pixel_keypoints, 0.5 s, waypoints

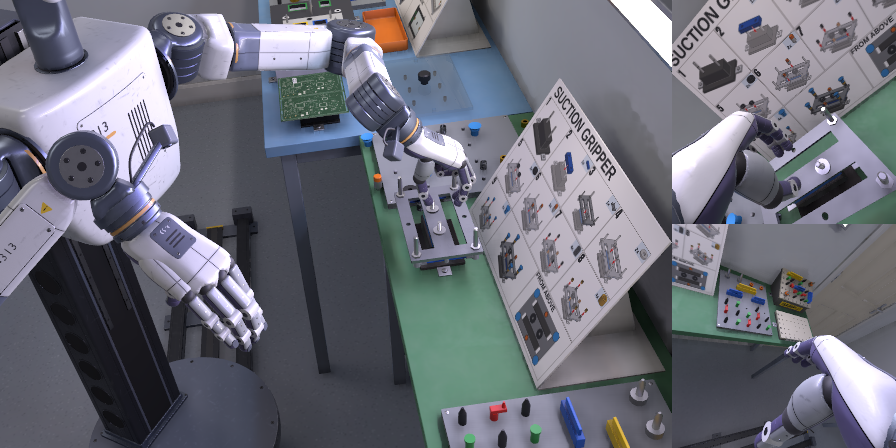R -141 101 876, 10 76 64, 89 23 -40, 96, tips 15 -12 123, 21 106 124, 4 106 125, -13 107 122, -28 104 102. L 184 -45 1309, 10 76 65, -99 10 3, 33, tips 15 -23 124, 24 -71 125, 7 -71 125, -10 -40 66, -21 -39 60. Base. Camera 1754, -10 -76 -64

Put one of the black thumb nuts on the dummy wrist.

R355510501338607501420648501i500500500m500500500r500500500 L613321596597406589629398592t500504500i500496500m500495500r500500500l500500500 B500500500
